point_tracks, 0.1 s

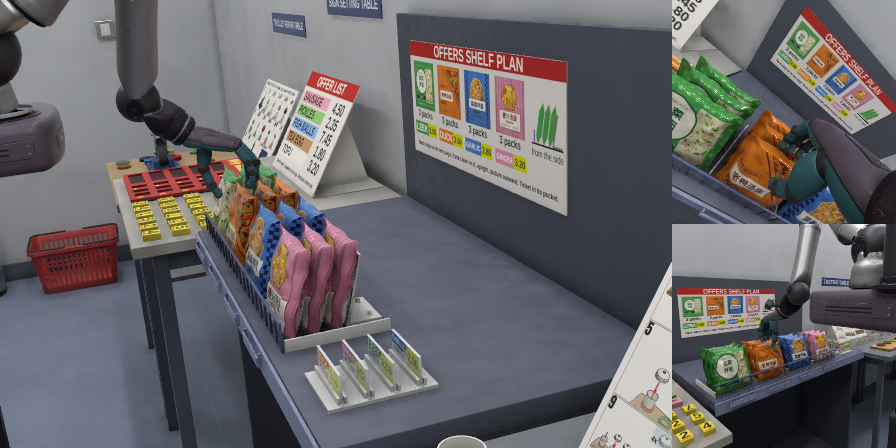R -193 -71 1547, 26 91 32, 91 -35 24, 45, tips 15 17 124, 21 77 125, 4 77 125, -13 77 122, -27 79 110. Base. Camera 527, -8 -95 -30
0: (212.2, 124.6, 1.508)
1: (215.9, 190.9, 1.539)
2: (248.2, 179.3, 1.555)
3: (0.015, 0.017, 0.124)
4: (0.021, 0.077, 0.125)
5: (0.004, 0.077, 0.125)
6: (-0.013, 0.077, 0.122)
7: (-0.027, 0.079, 0.110)
base: (0.000, 0.000, 0.000)

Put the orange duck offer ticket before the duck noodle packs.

0: (209.9, 106.9, 1.500)
1: (213.7, 173.9, 1.531)
2: (246.0, 162.5, 1.546)
4: (0.021, 0.076, 0.125)
6: (-0.012, 0.077, 0.122)
